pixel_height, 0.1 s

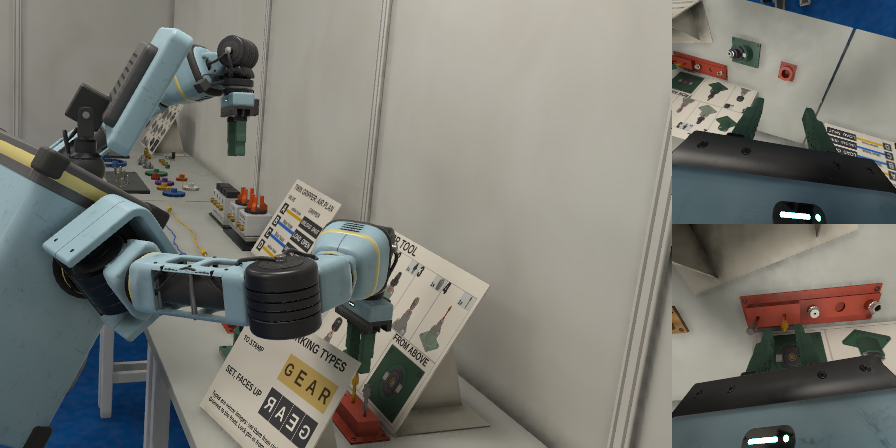R 86 526 1277, 0 100 0, -49 0 87, 30. L -195 243 1716, 6 99 -15, -36 16 92, 55. Camera 634, 2 22 98, 100 -9 0

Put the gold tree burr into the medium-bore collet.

R357363104500500500500 L235150391
